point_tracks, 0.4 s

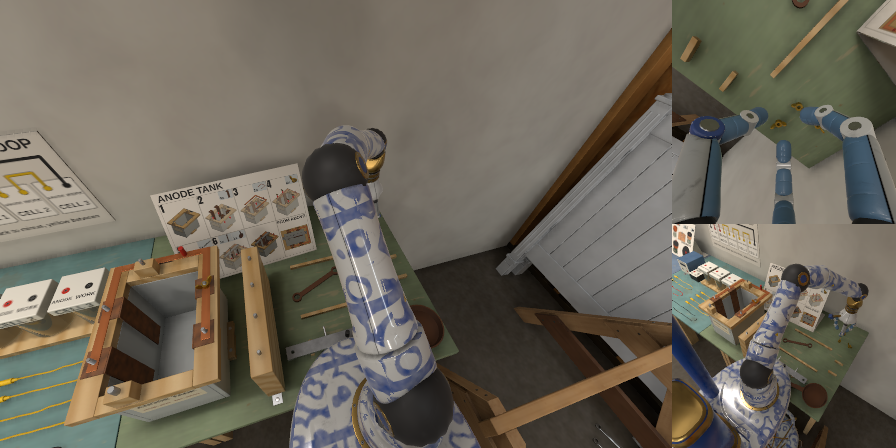R 89 -31 869, 0 68 74, -53 -63 57, 40, tips 0 -28 146, 24 14 146, -24 14 146. Base. Camera 773, 0 -67 -74
0: (366.4, 183.6, 0.781)
1: (368.8, 219.0, 0.852)
2: (357.7, 207.6, 0.886)
3: (0.000, -0.028, 0.146)
4: (0.024, 0.014, 0.146)
5: (-0.024, 0.014, 0.146)
base: (0.000, 0.000, 0.000)

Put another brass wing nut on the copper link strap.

0: (377.7, 188.4, 0.887)
1: (379.3, 219.1, 0.960)
2: (368.4, 209.2, 0.993)
5: (-0.024, 0.014, 0.147)
